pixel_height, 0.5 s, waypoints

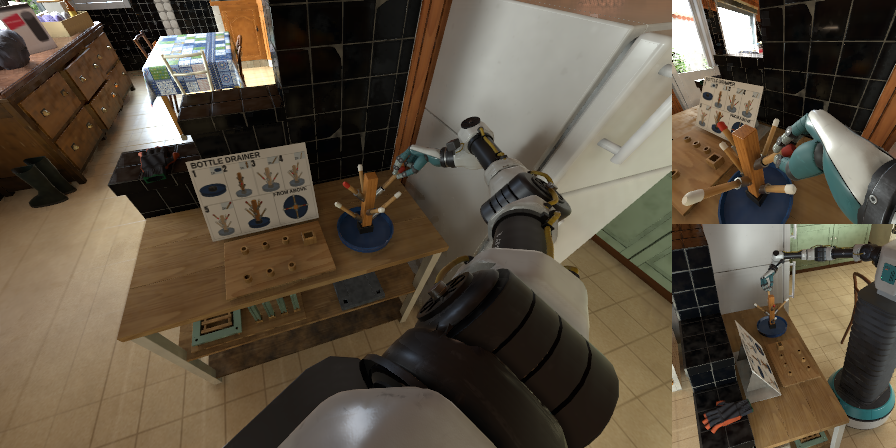R 198 504 664, -65 75 -12, -43 -24 87, 3, tips 15 36 124, 24 51 125, 6 58 125, -10 43 56, -22 42 51. Base. Head -42 48. Camera 777, 0 75 66, 100 0 0

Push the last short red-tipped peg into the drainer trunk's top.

R397172274500500500497t500509497i499497499m500494497r500500500l501500500 B500500500 E500500
